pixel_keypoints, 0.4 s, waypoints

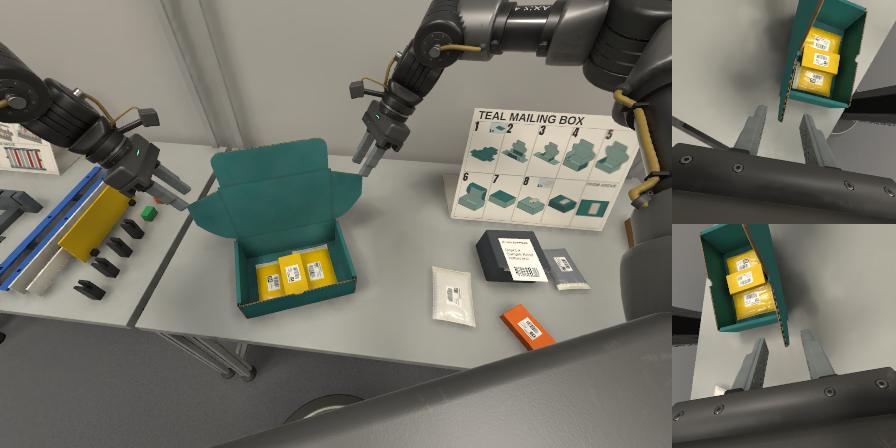R 57 -131 623, -43 69 58, -25 -71 66, 40. L -309 -56 565, 48 51 72, 25 71 -66, 40. Head -14 52. Camera 650, 0 -61 -79

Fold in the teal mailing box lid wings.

R542366548516439565513431522 L312421570365480584365471536 E500500
